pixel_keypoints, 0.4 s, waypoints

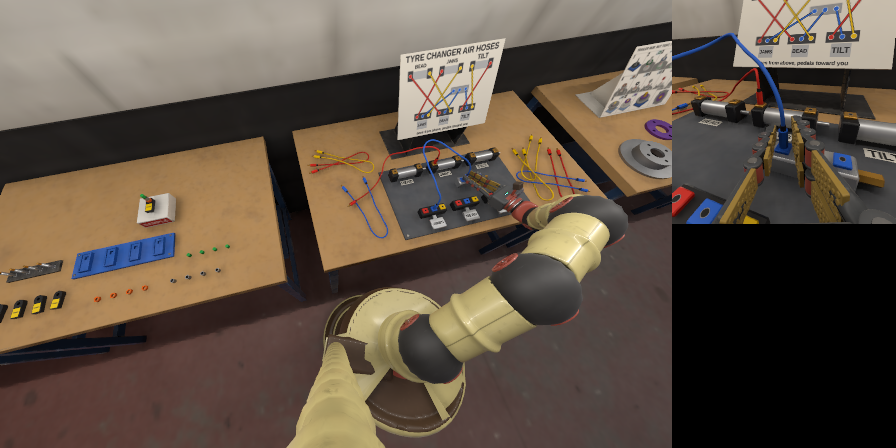R 572 -198 957, -55 -65 53, 82 -52 22, 21. Base. Camera 864, 0 -42 -91

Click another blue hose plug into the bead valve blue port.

R662456489632435490638428490 B500500500
